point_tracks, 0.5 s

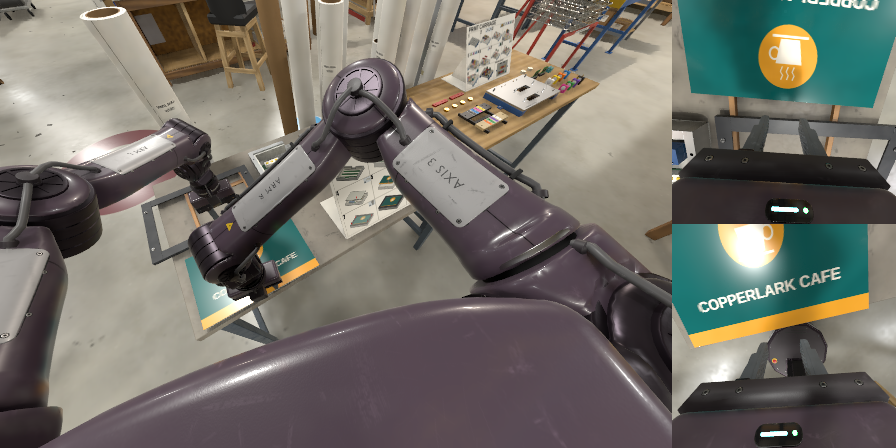R -189 171 594, -4 46 89, 92 -33 22, 45. L -347 -22 718, 5 61 79, -85 44 -28, 42. Base. Head -17 57. Camera 1575, 0 -54 -84
0: (250.6, 276.5, 0.488)
1: (251.4, 292.6, 0.587)
2: (275.7, 282.8, 0.601)
10: (208.2, 188.8, 0.624)
11: (217.2, 220.4, 0.710)
12: (236.4, 212.1, 0.727)
base: (0.000, 0.000, 0.000)
head: (-0.300, 0.998)

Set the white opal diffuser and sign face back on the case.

0: (246.9, 281.3, 0.484)
1: (248.3, 298.6, 0.581)
2: (271.8, 285.5, 0.599)
10: (209.1, 189.5, 0.627)
11: (218.0, 220.8, 0.713)
12: (237.1, 212.4, 0.730)
